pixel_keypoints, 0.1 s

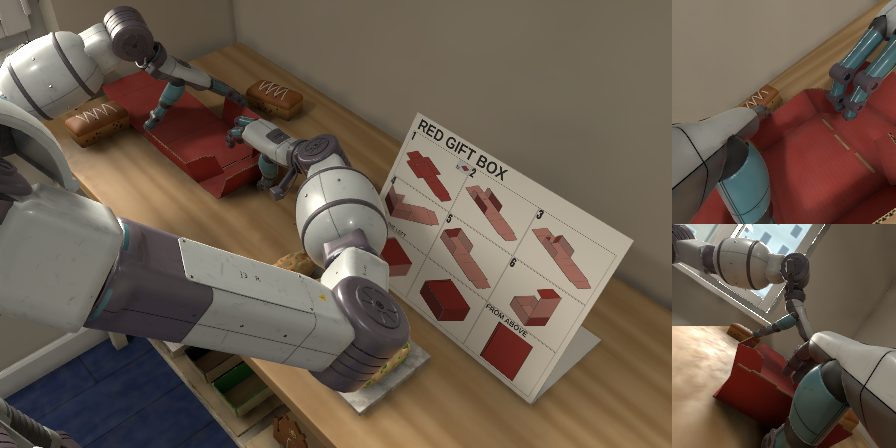R -182 -130 1436, -38 30 87, -54 -84 5, 87, tips 21 4 153, 30 112 155, 6 112 154. L -318 -223 1517, -9 78 62, -79 33 -52, 119, tips -4 29 140, 37 -177 119, 6 -190 125. Base. Camera 938, 0 -73 -68

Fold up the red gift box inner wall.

R429372500427440500398374501t500498499m500500500 L354276501328361501383339501t500501499i501500500m500510510
